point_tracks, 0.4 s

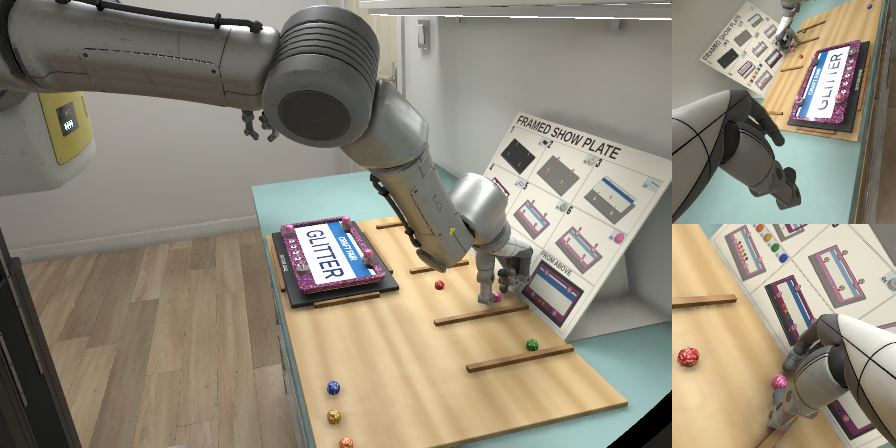R 279 124 899, 7 92 39, 74 -31 60, 14, tips 16 29 122, 18 72 123, 7 47 79, -11 43 71. L -175 -204 1254, 6 92 39, -84 -16 52, 18, tips 16 -27 122, 17 -75 124, 7 -47 80, -11 -43 72. Base. Camera 500, -7 -92 -39
0: (500.3, 231.2, 0.852)
1: (491.1, 298.6, 0.889)
2: (502.0, 290.7, 0.909)
3: (0.016, 0.029, 0.122)
4: (0.018, 0.072, 0.123)
5: (0.007, 0.047, 0.079)
6: (-0.011, 0.043, 0.071)
10: (256.3, 87.5, 1.208)
11: (256.4, 137.8, 1.264)
12: (268.5, 139.0, 1.245)
13: (0.016, -0.027, 0.122)
14: (0.017, -0.075, 0.124)
15: (0.007, -0.047, 0.080)
16: (-0.011, -0.043, 0.072)
base: (0.000, 0.000, 0.000)

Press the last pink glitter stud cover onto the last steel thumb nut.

0: (500.4, 226.1, 0.848)
1: (491.3, 293.9, 0.885)
2: (502.3, 286.1, 0.905)
5: (0.006, 0.047, 0.080)
6: (-0.011, 0.044, 0.071)
10: (256.3, 87.6, 1.208)
11: (256.4, 137.8, 1.264)
12: (268.5, 139.0, 1.245)
13: (0.015, -0.027, 0.122)
14: (0.017, -0.074, 0.124)
15: (0.006, -0.047, 0.081)
